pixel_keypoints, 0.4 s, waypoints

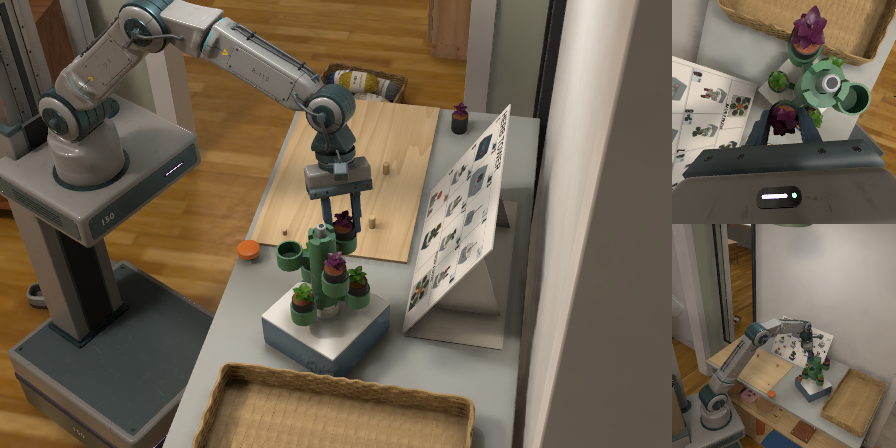R 13 5 1664, 10 89 44, -98 17 -13, 38. Camera 1399, -3 -72 -69

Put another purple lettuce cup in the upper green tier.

R500411500526498501487508500
